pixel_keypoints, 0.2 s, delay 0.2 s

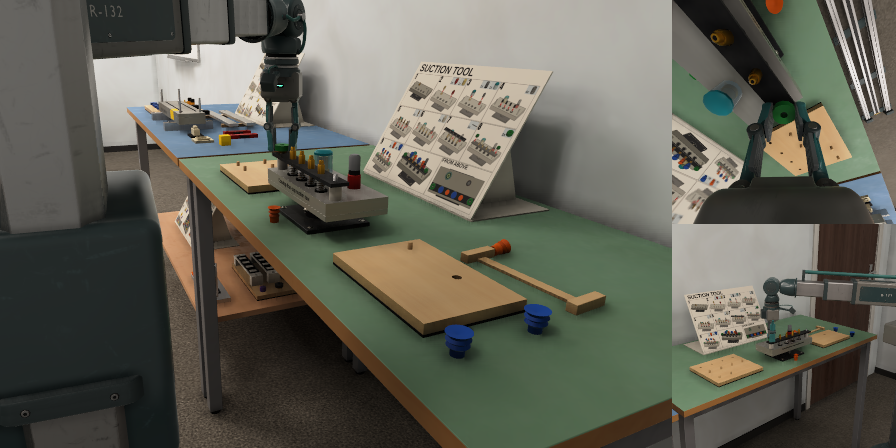R -103 -156 1054, -2 95 32, -99 -5 10, 27. Base. Camera 1109, 2 -95 -32

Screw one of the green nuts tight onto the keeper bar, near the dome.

R445283500461377513430380486
